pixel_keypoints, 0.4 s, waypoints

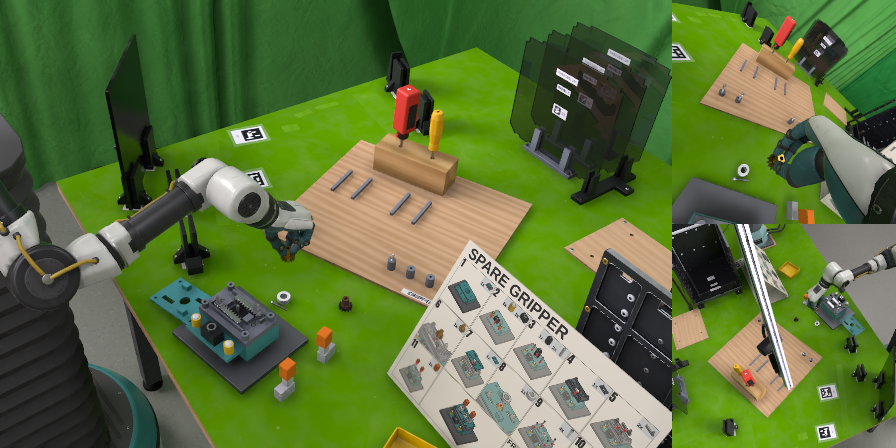R -91 44 1360, -1 74 68, 76 -44 48, 3, tips 15 37 124, 24 56 125, 6 55 125, -10 43 56, -22 42 51. Base. Camera 1088, 3 -75 -66

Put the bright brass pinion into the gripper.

R413498465415574468422566467t502515494i498491496m500493496r500500500l500500500 B500500500
